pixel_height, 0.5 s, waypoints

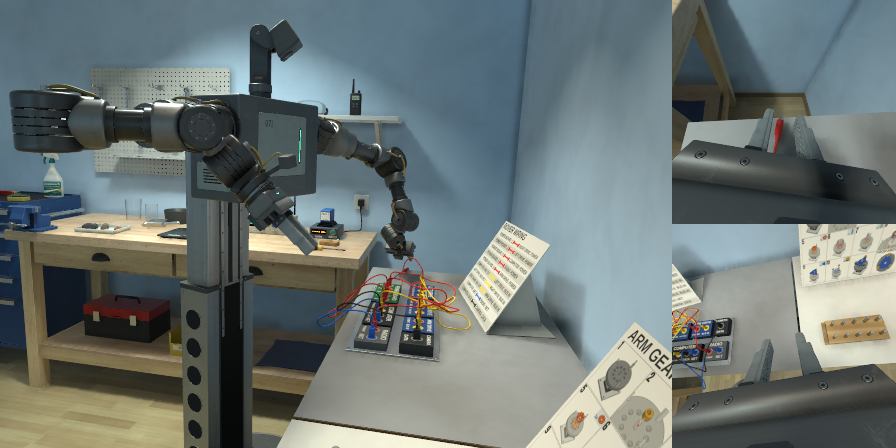R -44 182 847, 71 70 -8, -10 0 -99, 32. L 306 451 1917, 38 57 72, 88 0 -47, 29. Base. Camera 513, 1 16 99, 100 -3 0

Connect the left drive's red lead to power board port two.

R308244331 L405267014500500500500 B500500500
